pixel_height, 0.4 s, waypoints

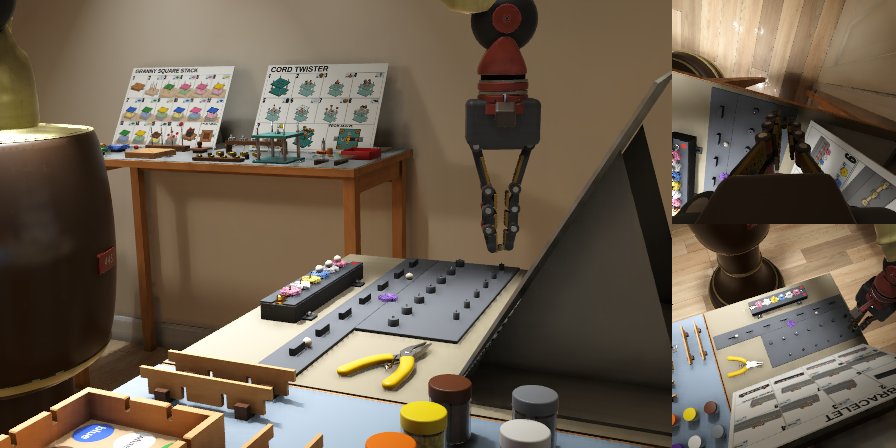R 212 236 1022, 0 100 0, 99 0 -11, 8. Camera 287, 0 21 98, 100 2 0

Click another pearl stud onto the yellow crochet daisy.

R394233068500510500492
